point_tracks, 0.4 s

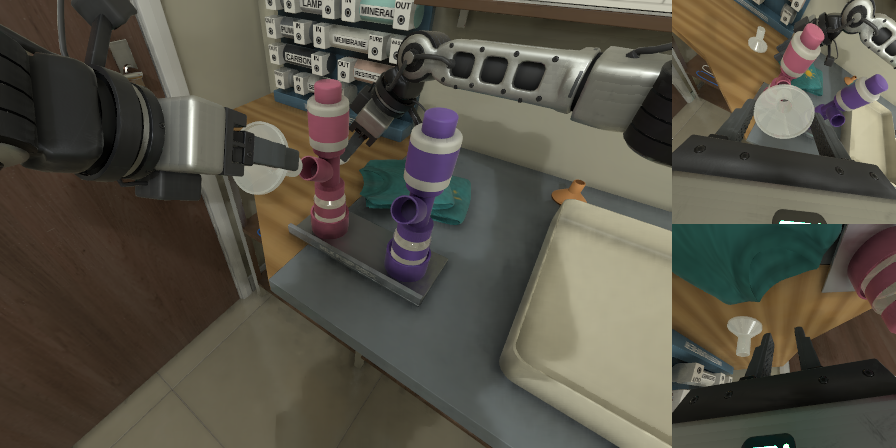R 25 -143 594, -48 43 77, -42 65 -63, 30. L -85 -69 325, 44 -5 90, 89 11 -44, 75. Base. Head -15 43. Camera 392, 0 -73 -68
0: (386.1, 102.1, 0.502)
1: (353.1, 141.6, 0.609)
2: (342.9, 154.6, 0.578)
10: (137.0, 132.9, 0.218)
11: (291.3, 158.2, 0.304)
12: (220.1, 156.3, 0.346)
base: (0.000, 0.000, 0.000)
head: (-0.260, 0.752)

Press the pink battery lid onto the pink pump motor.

0: (384.2, 108.0, 0.503)
1: (352.2, 147.2, 0.611)
2: (340.3, 158.9, 0.579)
10: (137.1, 133.0, 0.217)
11: (287.2, 158.2, 0.306)
12: (223.5, 156.4, 0.343)
